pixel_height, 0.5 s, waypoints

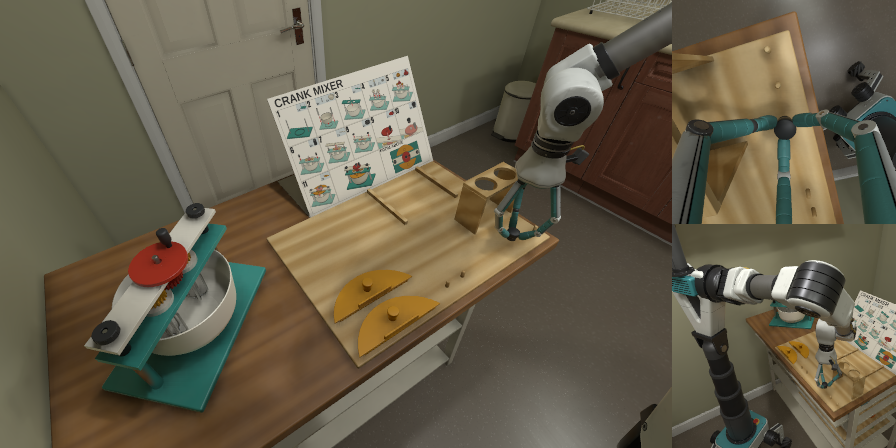R 354 557 532, 0 100 0, -23 0 -97, 20, tips 0 -15 199, 15 9 199, -15 8 199. Base. Camera 616, -3 70 72, 100 5 0

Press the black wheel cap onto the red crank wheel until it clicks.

R501204152500499500485t500512496i483491494m516491494 B500500500
